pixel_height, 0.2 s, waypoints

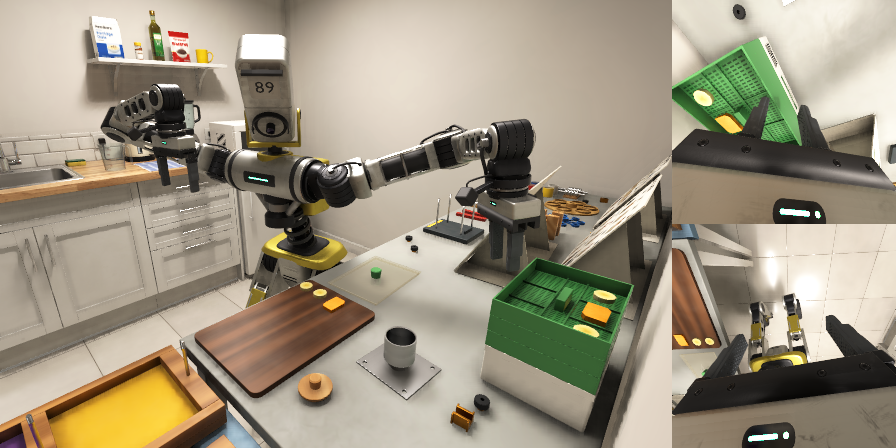R -400 224 896, 0 100 0, -83 0 55, 110. L 303 279 582, 12 99 -1, -13 3 99, 41. Base. Camera 486, 0 35 94, 100 0 0

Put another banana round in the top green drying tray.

R179183262 L474258203500485504500 B500500500
